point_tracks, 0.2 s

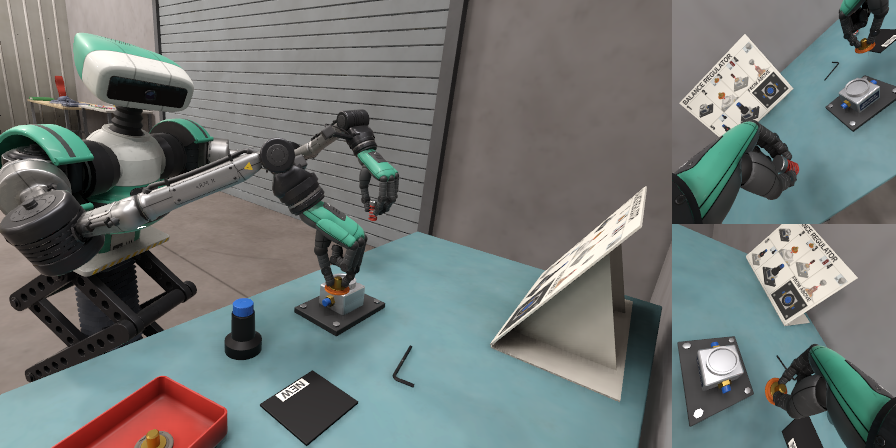R 3 90 645, -8 95 31, 100 9 -3, 2, tips 15 35 125, 16 59 125, 7 45 65, -10 42 58, -22 42 52. L 90 -38 938, -7 95 31, -70 -27 67, 15, tips 15 -30 124, 21 -60 126, 4 -60 126, -12 -53 122, -28 -55 109. Camera 399, 7 -95 -31
0: (342.9, 207.5, 0.608)
1: (330.3, 277.1, 0.645)
2: (343.5, 278.3, 0.644)
3: (0.015, 0.035, 0.125)
4: (0.016, 0.059, 0.125)
5: (0.007, 0.045, 0.065)
6: (-0.010, 0.042, 0.058)
7: (-0.022, 0.042, 0.052)
10: (377.8, 157.0, 0.901)
11: (367.1, 205.5, 0.949)
12: (378.2, 209.1, 0.926)
13: (0.015, -0.030, 0.124)
14: (0.021, -0.060, 0.126)
15: (0.004, -0.060, 0.126)
16: (-0.012, -0.053, 0.122)
17: (-0.028, -0.055, 0.109)

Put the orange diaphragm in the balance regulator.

0: (345.4, 202.4, 0.633)
1: (333.8, 269.7, 0.670)
2: (345.4, 270.8, 0.669)
3: (0.016, 0.042, 0.123)
4: (0.016, 0.053, 0.123)
5: (0.007, 0.044, 0.065)
6: (-0.010, 0.041, 0.058)
7: (-0.021, 0.041, 0.053)
10: (377.8, 156.9, 0.901)
11: (369.4, 206.2, 0.944)
12: (375.8, 208.2, 0.931)
13: (0.015, -0.039, 0.122)
14: (0.021, -0.055, 0.124)
15: (0.005, -0.055, 0.124)
